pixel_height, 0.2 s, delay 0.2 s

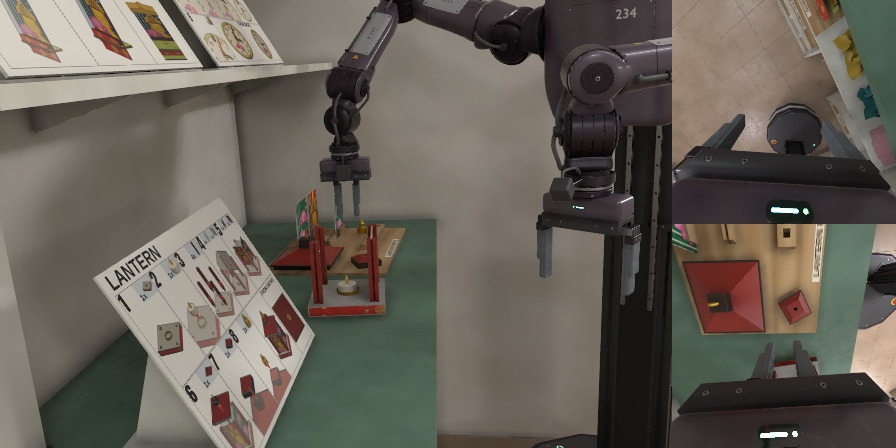R 7 330 1417, 0 100 -1, 99 0 -15, 26. L 335 319 860, 0 100 0, -68 0 73, 110. Base. Camera 479, -2 25 97, 100 7 0

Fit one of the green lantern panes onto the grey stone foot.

R340216112501504500500 L584275160500500500500 B500500500
